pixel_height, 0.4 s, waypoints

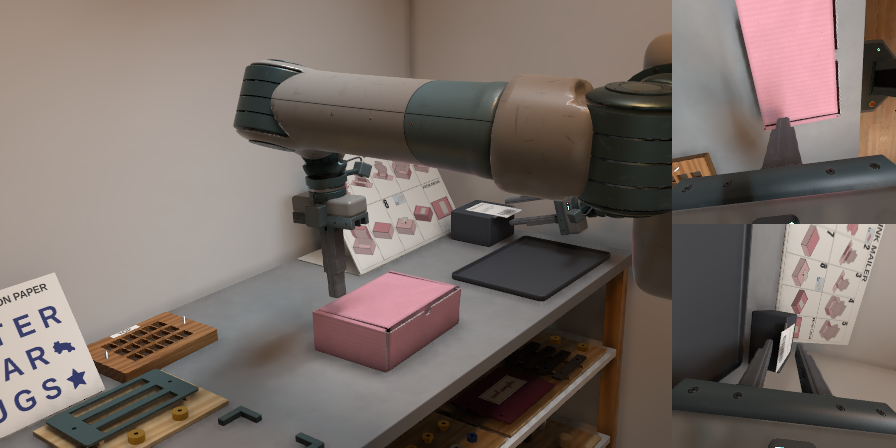R 398 563 1848, -74 27 62, -20 -96 17, 40. L -19 526 1308, 5 100 -4, 77 -7 -63, 0. Base. Camera 646, -1 30 95, 100 4 0

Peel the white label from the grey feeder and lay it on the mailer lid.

R513210083501500500494 L336288120500500500501 B500500500
